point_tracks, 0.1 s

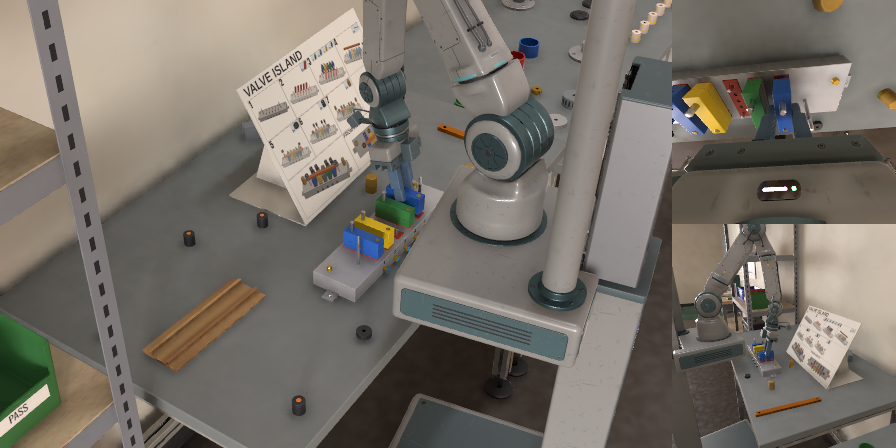R 133 -64 1822, 21 85 48, 56 -51 65, 21. Base. Camera 1148, 0 -79 -62
0: (391.9, 134.8, 1.764)
1: (397.6, 195.2, 1.809)
2: (408.5, 184.8, 1.836)
base: (0.000, 0.000, 0.000)

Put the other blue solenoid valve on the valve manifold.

0: (391.7, 138.4, 1.769)
1: (400.2, 195.8, 1.820)
2: (405.5, 190.8, 1.834)
